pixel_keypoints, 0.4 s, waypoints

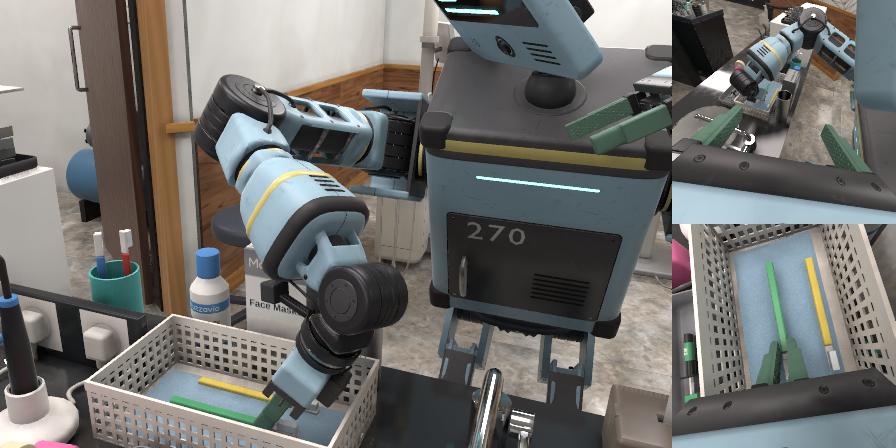R -79 226 703, -51 73 45, 34 -31 89, 11. L 284 -100 667, -88 41 25, 15 -26 95, 110. Camera 493, 2 -94 -35

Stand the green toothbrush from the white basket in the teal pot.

R425487458393623469404614454 L857292500
